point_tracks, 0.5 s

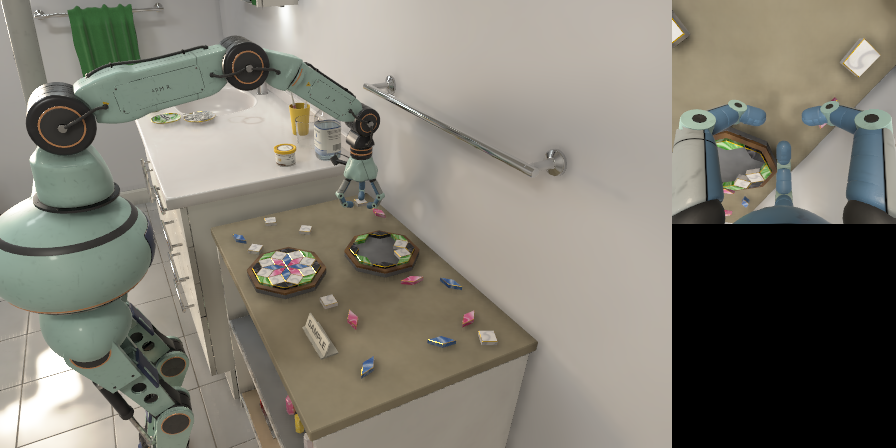R 69 -54 1420, 1 86 51, 92 -21 34, 44, tips 0 -30 132, 26 15 133, -26 15 133. Base. Camera 732, -1 -86 -51
0: (360.1, 164.9, 1.359)
1: (349.3, 206.1, 1.409)
2: (369.6, 201.7, 1.431)
3: (0.000, -0.030, 0.132)
4: (0.026, 0.015, 0.133)
5: (-0.026, 0.015, 0.133)
base: (0.000, 0.000, 0.000)

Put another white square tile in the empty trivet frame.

0: (356.8, 157.1, 1.438)
1: (351.5, 196.9, 1.492)
2: (368.6, 189.3, 1.518)
4: (0.026, 0.014, 0.133)
